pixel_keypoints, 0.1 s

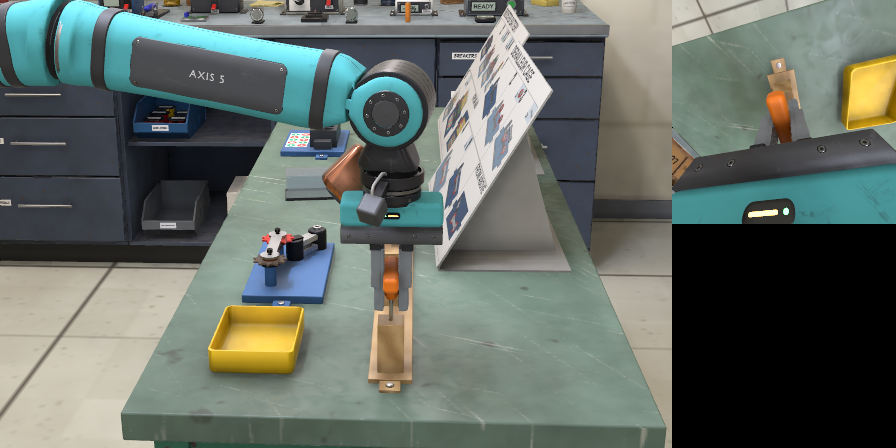R 63 84 1171, 1 94 33, -100 -1 7, 16. Camera 556, -1 -94 -33

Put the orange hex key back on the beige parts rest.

R555460501578612499530611501
